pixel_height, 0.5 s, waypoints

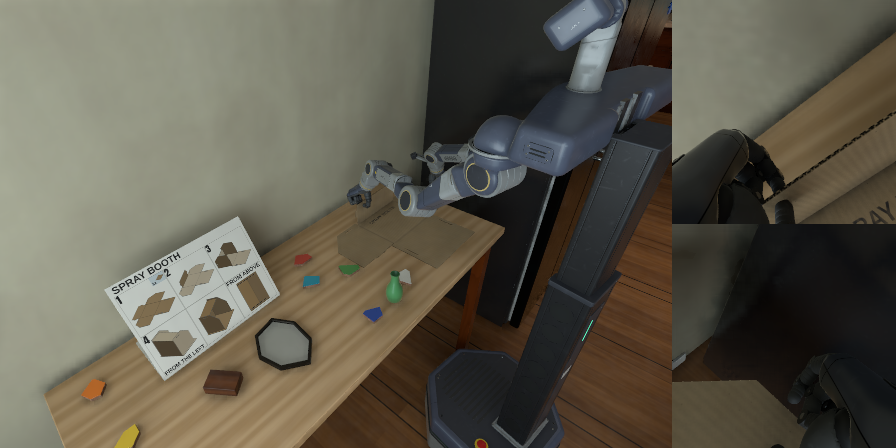R 385 939 1484, -13 97 -18, 57 23 79, 25, tips 16 19 106, 16 75 107, 6 44 75, -10 40 66, -21 39 60. L 51 879 1298, 9 99 -6, 71 -11 -70, 0, tips 18 -36 104, 20 -51 105, 6 -46 60, -10 -43 56, -22 -42 51. Base. Camera 946, -4 59 81, 100 7 0

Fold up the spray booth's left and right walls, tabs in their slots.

R431193000500500500501t500500500i500500500m500500500r500500500l500501500 L363212045497499499500t503483492i503513493m500501503r500500500l500500500 B500500500
